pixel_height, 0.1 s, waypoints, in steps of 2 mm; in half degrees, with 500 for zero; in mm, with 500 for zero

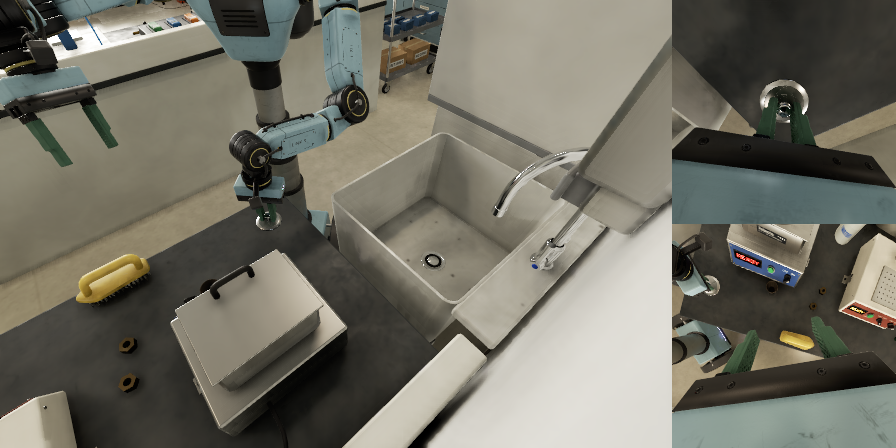R -433 321 449, 27 90 -34, -35 -24 -91, 74. L -193 618 557, -1 100 -1, -99 -1 12, 19. Camera 1554, -2 76 65, 100 2 0

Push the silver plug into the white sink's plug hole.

R086148617500499500500 L265207484499500499481
